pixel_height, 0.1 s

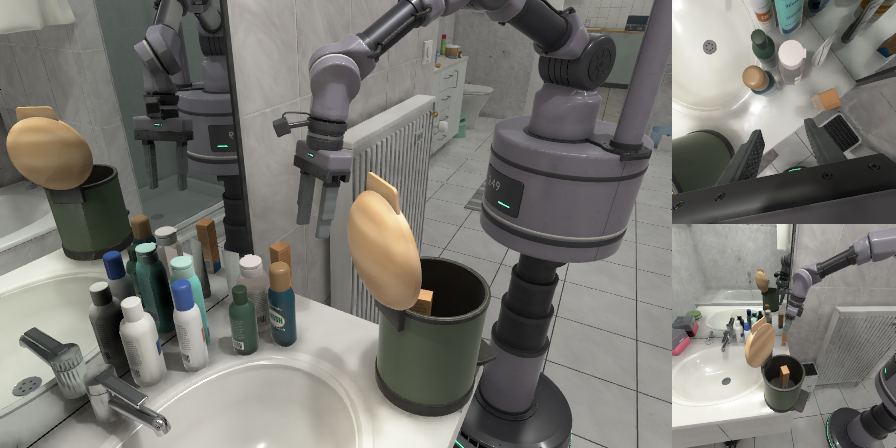R -44 382 719, -15 98 -13, -57 2 82, 55. Camera 586, 0 47 88, 100 0 0

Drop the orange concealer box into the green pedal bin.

R291219197500482503500
